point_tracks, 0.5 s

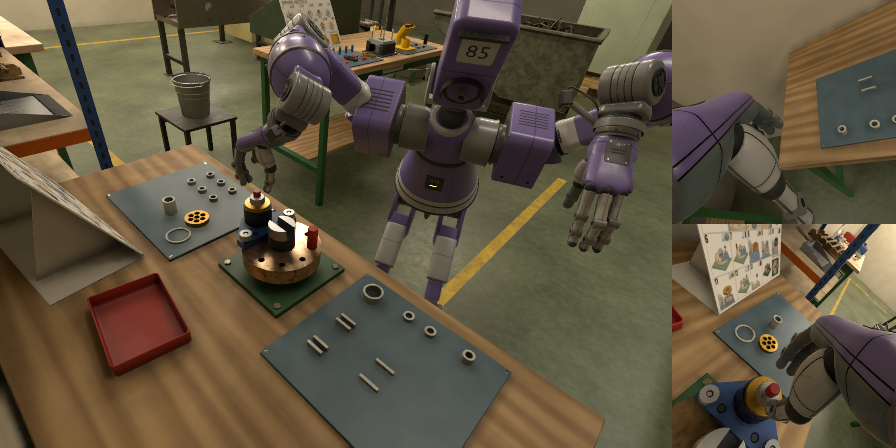R -163 -85 795, -8 80 60, -85 -37 38, 40, tips 15 19 124, 24 74 125, 6 74 125, -10 40 66. L 390 -6 638, -8 80 60, 34 -54 77, 96, tips 15 12 123, 21 -106 124, 4 -106 125, -13 -107 122. Base. Camera 604, 8 -80 -60
0: (252.5, 126.0, 0.724)
1: (266.7, 186.3, 0.784)
2: (244.2, 176.7, 0.807)
3: (0.015, 0.019, 0.124)
4: (0.024, 0.074, 0.125)
5: (0.006, 0.074, 0.125)
6: (-0.010, 0.040, 0.066)
10: (608.8, 153.4, 0.566)
11: (567.9, 201.7, 0.683)
12: (577.0, 239.7, 0.594)
13: (0.015, 0.012, 0.123)
14: (0.021, -0.106, 0.124)
15: (0.004, -0.106, 0.125)
16: (-0.013, -0.107, 0.122)
base: (0.000, 0.000, 0.000)

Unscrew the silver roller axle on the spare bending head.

0: (254.3, 138.8, 0.742)
1: (268.1, 196.7, 0.802)
2: (246.0, 187.1, 0.825)
6: (-0.010, 0.040, 0.067)
